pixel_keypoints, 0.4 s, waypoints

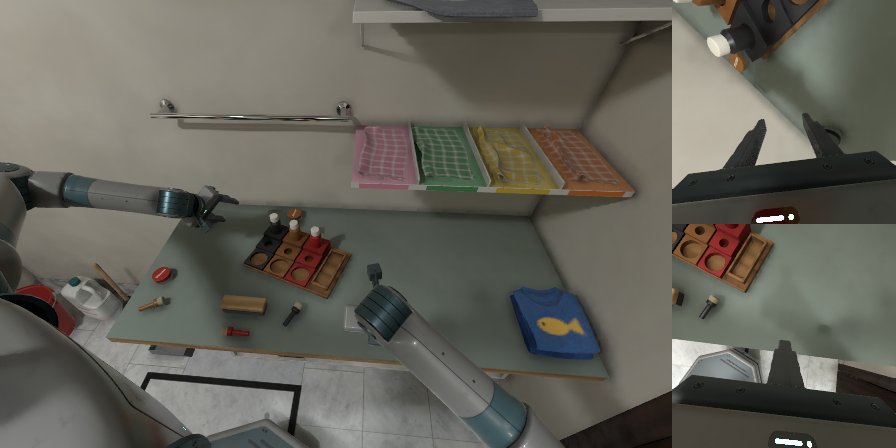R 89 243 726, 6 39 92, 99 5 -9, 0. L -376 -48 1075, 22 3 97, -64 76 12, 68. Base. Camera 834, -3 -71 -71

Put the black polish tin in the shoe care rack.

R540644500532652500541653500 L365464517379494506390456524 B500500500
